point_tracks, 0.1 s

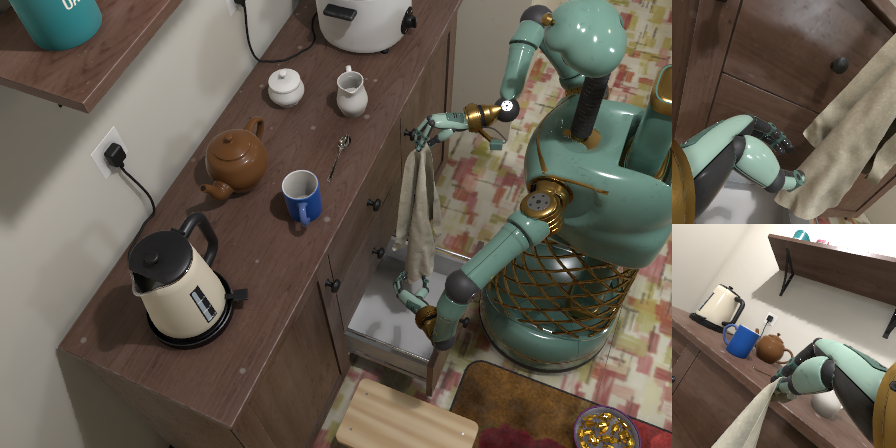R 188 -171 1533, -59 63 51, -81 -43 -40, 0, tips 12 34 106, 17 41 105, 2 39 106. L 200 136 1757, 25 -63 74, 97 14 -20, 35, tips 13 -16 104, 18 -63 105, 3 -63 105. Camera 2068, -10 -54 -84
0: (456.0, 107.4, 1.472)
1: (422.9, 148.1, 1.537)
2: (416.0, 143.8, 1.529)
3: (0.012, 0.034, 0.106)
4: (0.017, 0.041, 0.105)
5: (0.002, 0.039, 0.106)
10: (405.3, 310.3, 1.668)
11: (424.1, 278.2, 1.751)
12: (402.7, 274.8, 1.763)
13: (0.013, -0.016, 0.104)
14: (0.018, -0.063, 0.105)
15: (0.003, -0.063, 0.105)

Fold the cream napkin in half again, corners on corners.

0: (455.9, 107.3, 1.472)
1: (422.8, 148.1, 1.537)
2: (416.0, 143.8, 1.529)
3: (0.014, 0.049, 0.101)
4: (0.016, 0.032, 0.101)
5: (0.004, 0.034, 0.104)
10: (400.0, 307.4, 1.671)
11: (418.3, 274.1, 1.753)
12: (396.8, 271.1, 1.764)
13: (0.013, -0.015, 0.104)
15: (0.003, -0.064, 0.105)
